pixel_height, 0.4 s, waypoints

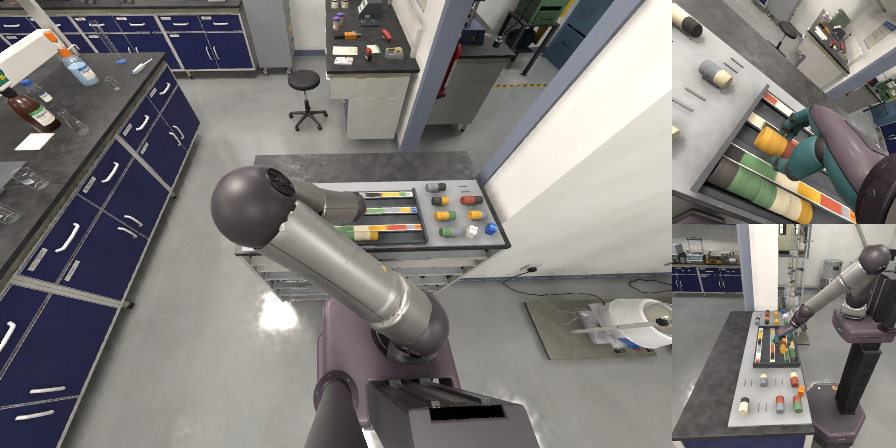R 25 694 457, 0 100 0, -3 0 100, 29, tips 15 25 124, 23 69 125, 6 69 125, -10 42 56, -22 42 51. Base. Camera 796, 0 86 51, 100 0 0

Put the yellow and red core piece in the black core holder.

R388225095500500500486t503529490i498485495m499485495r500500500l501499501 B500500500
